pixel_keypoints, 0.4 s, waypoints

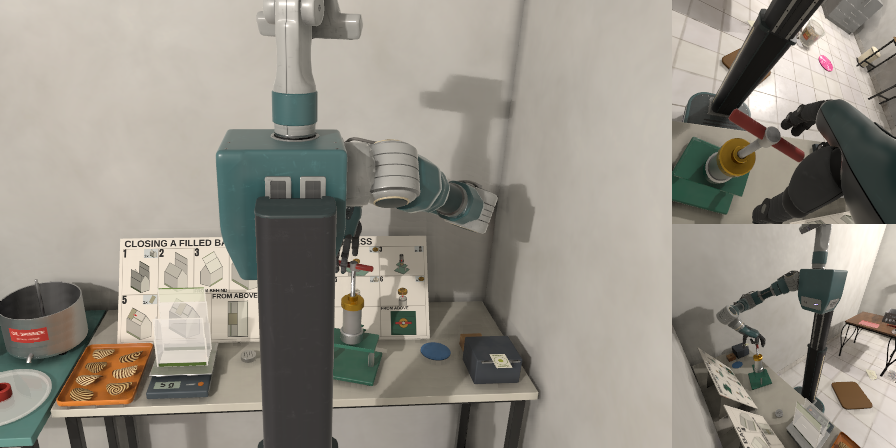R 30 89 1417, -2 92 38, -38 35 -86, 89, tips 15 -5 125, 24 99 125, 6 100 125, -10 39 64, -21 39 59. Base. Camera 1688, 2 -93 -38

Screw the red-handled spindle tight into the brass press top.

R511478519518530520502556517t500499500i500502500m500501500r500501502l500500500 B500500500
